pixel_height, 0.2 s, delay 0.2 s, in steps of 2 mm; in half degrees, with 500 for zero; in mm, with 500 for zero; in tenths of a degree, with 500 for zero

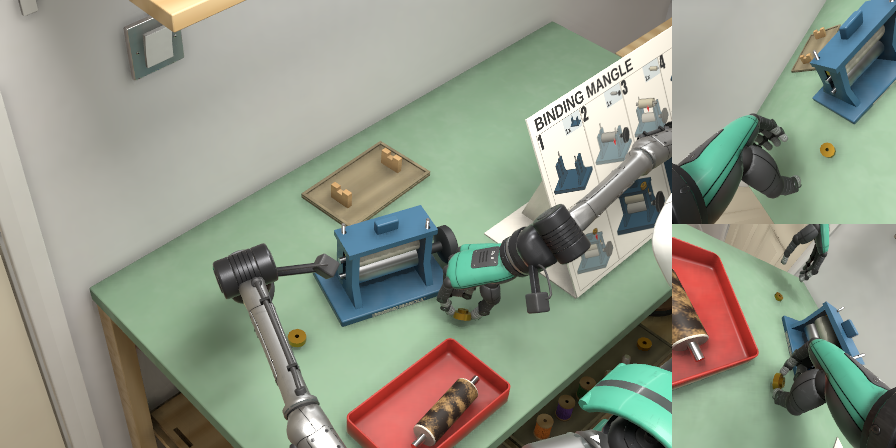R 196 1114 951, -2 99 11, -98 -5 21, 12, tips 13 28 124, 15 65 125, 7 44 67, -10 42 60, -21 40 55. L -104 1064 909, 0 100 0, 14 0 -99, 56, tips 15 -11 124, 21 -82 126, 4 -82 125, -13 -83 121, -28 -85 109. Base. Camera 1967, 0 70 71, 100 -1 0

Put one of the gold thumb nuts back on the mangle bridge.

R469311427476517505488t500504499i500496499m500500500l501500499 L258309452500500500499t500500500i500500500m500500500r500500500l500500500 B500500500
